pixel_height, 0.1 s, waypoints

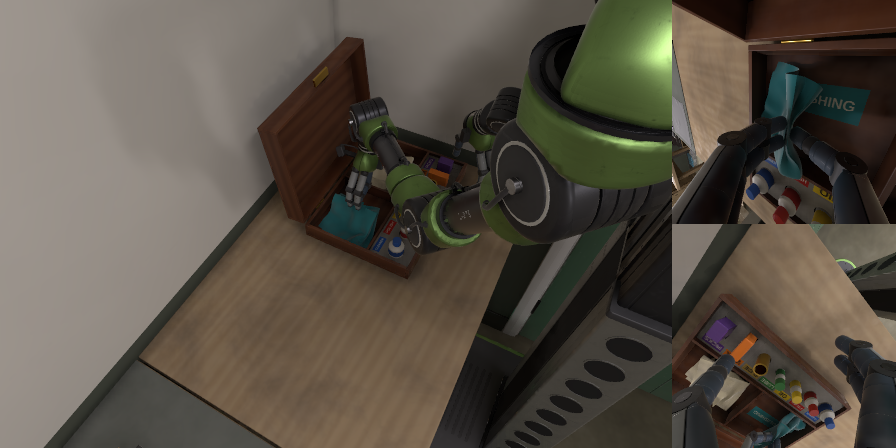R 299 832 810, 0 100 0, 35 0 -94, 110, tips 0 -64 146, 12 63 147, -12 63 147. L 19 902 768, -27 84 -48, 41 55 73, 2, tips 0 14 145, 12 -5 147, -12 -5 147. Base. Camera 983, -3 79 61, 100 3 0

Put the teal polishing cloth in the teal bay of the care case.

R469167151500498500499t500500500i500500500m500500500 L358200065501500500498t500491497i500507497m500507497 B500501500
